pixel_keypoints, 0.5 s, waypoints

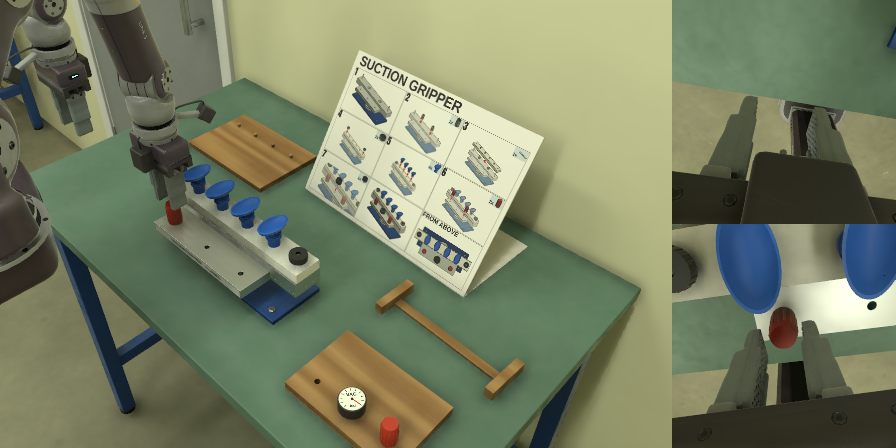R -282 -48 1109, 0 76 65, 75 43 -50, 31. L -467 -184 1170, 0 76 65, 71 46 -53, 44. Base. Camera 838, 0 -76 -65

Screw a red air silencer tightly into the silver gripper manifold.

R324381510325461506348474513 L222255500250356500232336500 B500500500
